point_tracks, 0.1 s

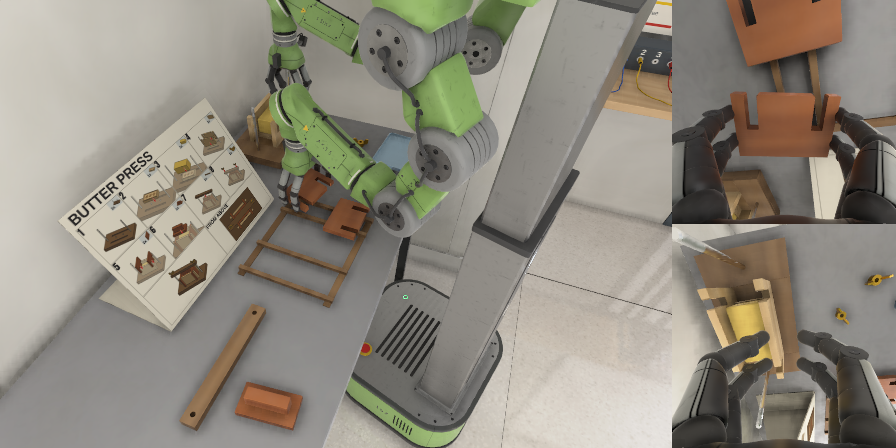R -128 -353 1230, -1 69 73, 88 35 -32, 30, tips 18 -23 147, 18 23 146, -18 23 147, -18 -22 147. L -71 -91 1108, 7 58 81, -61 67 -43, 106, tips 18 62 147, 18 -60 146, -18 -60 147, -18 62 147. Base. Camera 819, 0 -68 -74
0: (285.2, 52.3, 1.143)
1: (280.8, 92.1, 1.238)
2: (296.2, 96.7, 1.222)
3: (0.018, -0.023, 0.147)
4: (0.018, 0.023, 0.146)
5: (-0.018, 0.023, 0.147)
6: (-0.018, -0.022, 0.147)
10: (300.0, 152.0, 1.011)
11: (289.8, 202.9, 1.081)
12: (322.2, 170.4, 1.135)
13: (0.018, 0.062, 0.147)
14: (0.018, -0.060, 0.146)
15: (-0.018, -0.060, 0.147)
16: (-0.018, 0.062, 0.147)
base: (0.000, 0.000, 0.000)

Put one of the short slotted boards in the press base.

0: (290.7, 50.7, 1.134)
1: (285.9, 90.7, 1.231)
2: (301.0, 96.8, 1.209)
3: (0.018, -0.025, 0.147)
4: (0.018, 0.025, 0.146)
5: (-0.018, 0.025, 0.147)
6: (-0.018, -0.025, 0.147)
10: (299.3, 151.6, 1.014)
11: (291.8, 197.4, 1.098)
12: (323.6, 169.5, 1.133)
13: (0.018, 0.045, 0.149)
14: (0.018, -0.030, 0.147)
15: (-0.018, -0.032, 0.148)
16: (-0.018, 0.031, 0.148)
